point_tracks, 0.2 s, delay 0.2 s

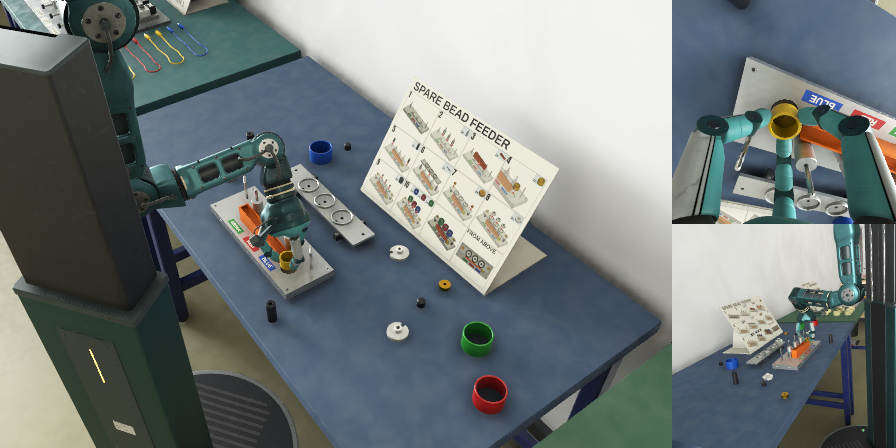R -99 67 1424, 2 72 69, -45 -61 65, 30, tips 0 -24 152, 22 13 152, -18 10 152. Base. Camera 1078, -1 -73 -69
0: (284.0, 212.8, 1.341)
1: (292.8, 262.6, 1.407)
2: (283.0, 247.3, 1.440)
3: (0.000, -0.024, 0.152)
4: (0.022, 0.013, 0.152)
5: (-0.018, 0.010, 0.152)
base: (0.000, 0.000, 0.000)

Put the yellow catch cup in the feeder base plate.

0: (284.4, 216.6, 1.348)
1: (291.6, 263.6, 1.419)
2: (284.9, 252.8, 1.442)
3: (0.000, -0.016, 0.149)
4: (0.013, 0.005, 0.148)
5: (-0.009, 0.003, 0.147)
